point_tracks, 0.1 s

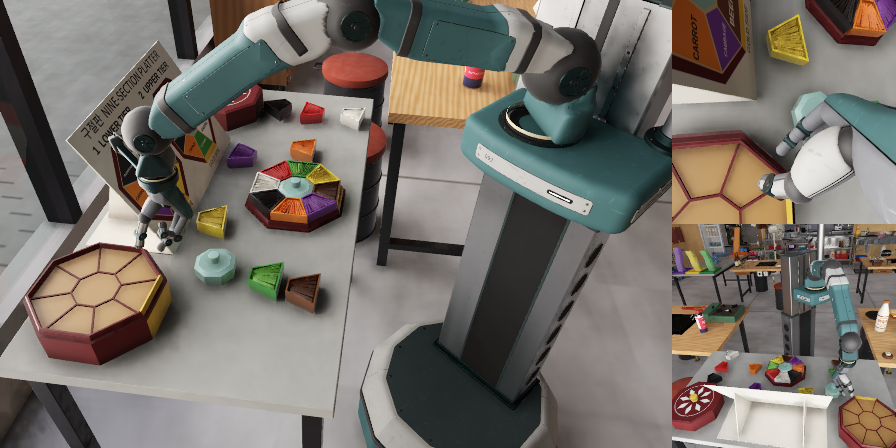R -336 35 969, -51 83 25, 61 14 78, 16, tips 15 25 125, 15 68 126, 6 43 74. Base. Camera 793, 3 -75 -67
0: (179.8, 186.7, 0.940)
1: (142.6, 240.9, 0.955)
2: (159.9, 243.2, 0.983)
3: (0.015, 0.025, 0.125)
4: (0.015, 0.068, 0.126)
5: (0.006, 0.043, 0.074)
base: (0.000, 0.000, 0.000)

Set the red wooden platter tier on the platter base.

0: (178.4, 187.4, 0.937)
1: (140.8, 241.6, 0.953)
2: (158.4, 243.9, 0.981)
3: (0.016, 0.025, 0.125)
4: (0.015, 0.069, 0.126)
5: (0.007, 0.044, 0.074)
